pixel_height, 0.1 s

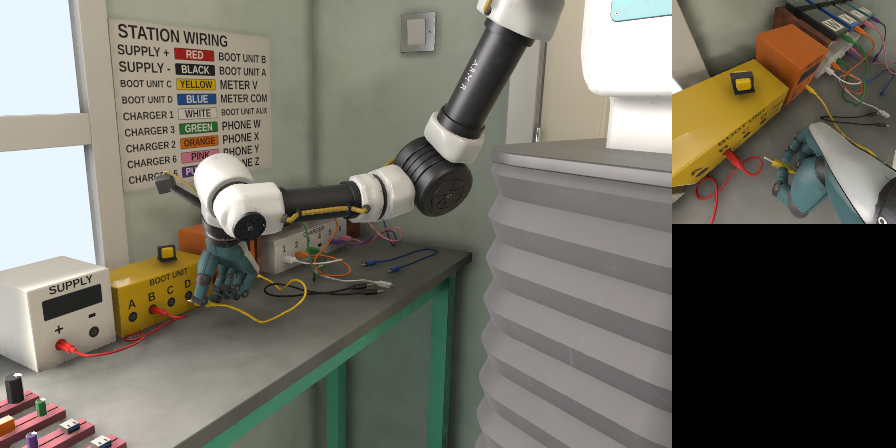R -204 329 824, -33 93 -19, 25 27 93, 0, tips 18 35 106, 19 55 108, 7 45 64, -10 43 57, -21 41 52. Base. Camera 361, 0 23 97, 100 0 0

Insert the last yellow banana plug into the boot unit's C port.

R200308031499512499499t500503498i501496498m500500500r500500500l500500500 B500500500
